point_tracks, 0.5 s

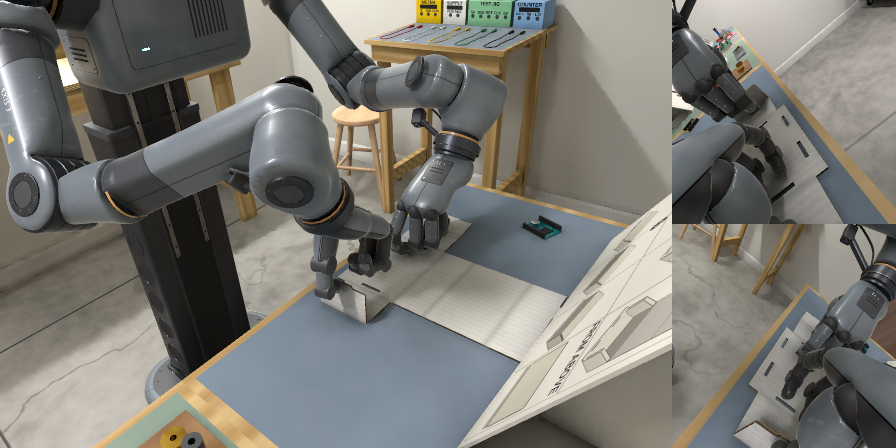R 17 75 619, 1 89 45, 66 -35 67, 23, tips 17 20 107, 27 76 109, 6 44 75, -13 40 67. L 128 31 729, 9 85 53, 66 -45 60, 26, tips 17 -17 108, 27 -76 109, 6 -44 75, -13 -40 67. Base. Camera 418, -8 -85 -52
0: (348.2, 195.5, 0.565)
1: (337.0, 290.1, 0.605)
2: (359.0, 275.4, 0.633)
3: (0.017, 0.020, 0.107)
4: (0.027, 0.076, 0.109)
5: (0.006, 0.044, 0.075)
6: (-0.013, 0.040, 0.067)
10: (420.9, 170.9, 0.666)
11: (429.4, 236.4, 0.742)
12: (412.3, 251.1, 0.715)
13: (0.017, -0.017, 0.108)
14: (0.027, -0.076, 0.109)
15: (0.006, -0.044, 0.075)
16: (-0.013, -0.040, 0.067)
base: (0.000, 0.000, 0.000)

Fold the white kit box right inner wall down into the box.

0: (348.8, 195.8, 0.564)
1: (337.0, 290.8, 0.604)
2: (360.2, 275.2, 0.634)
3: (0.018, 0.018, 0.108)
6: (-0.013, 0.041, 0.067)
10: (420.2, 175.1, 0.668)
11: (429.8, 238.8, 0.747)
12: (411.0, 255.3, 0.716)
13: (0.017, -0.016, 0.107)
14: (0.028, -0.083, 0.113)
15: (0.006, -0.043, 0.075)
base: (0.000, 0.000, -0.001)
